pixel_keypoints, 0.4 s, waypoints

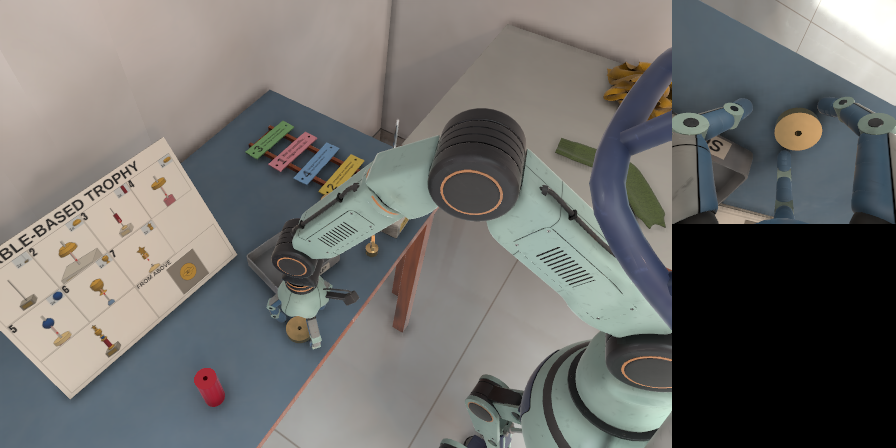R -60 193 1062, 0 61 79, -63 61 -47, 79, tips 0 -46 146, 42 24 146, -42 24 146. Base. Camera 976, 0 -61 -79

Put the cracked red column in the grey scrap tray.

R510532454520574451489608455t500508500i491495500m509494500 B500500500
